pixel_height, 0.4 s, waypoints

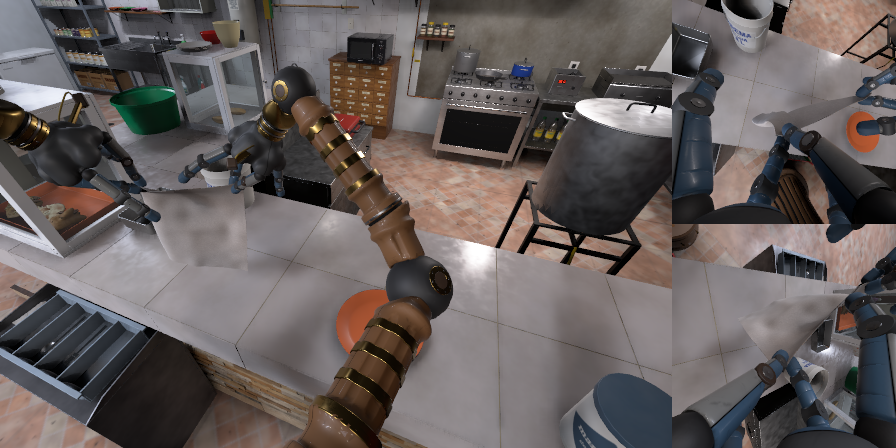R -243 395 610, -59 80 12, -31 -36 88, 0, tips 0 -4 181, 116 0 177, 2 11 181, -123 0 175. L -454 361 565, 29 83 47, 71 -52 48, 0, tips 0 9 183, 115 0 177, -6 -5 181, -116 0 177. Camera 771, 0 65 76, 100 1 0

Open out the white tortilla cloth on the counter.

R239175374516482476500t500518491i500500500m498476485r494500495 L137190393497501494501t500480489m506523487
